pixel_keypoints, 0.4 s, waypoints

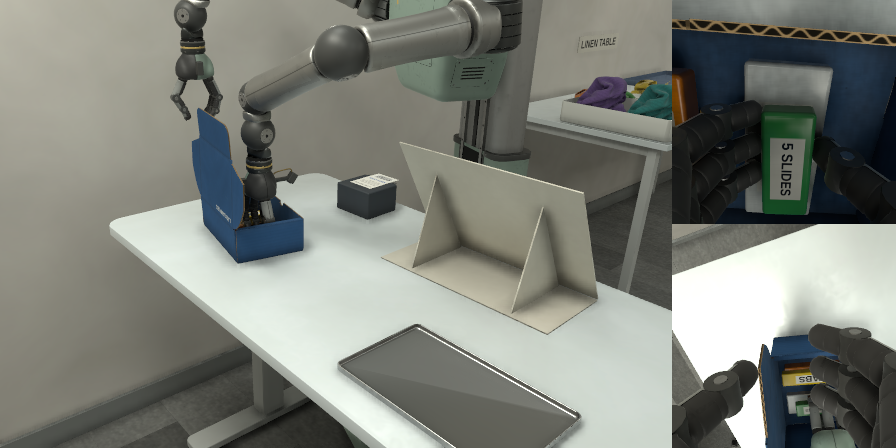R -348 -280 1553, -1 92 38, 89 -16 42, 34, tips 0 -27 145, 23 25 146, 0 25 147, -23 25 147. L -177 13 1460, -2 92 39, 47 35 -81, 31, tips 0 27 145, 23 -23 146, 0 -21 147, -23 -20 147. Base. Camera 1361, 2 -92 -38

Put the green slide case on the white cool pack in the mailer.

R358260499353334500371332498t500500499i500500499m500500499r500500499 L423435500430513498420500502t500503500i500496500m500496500r500496500 B499500500
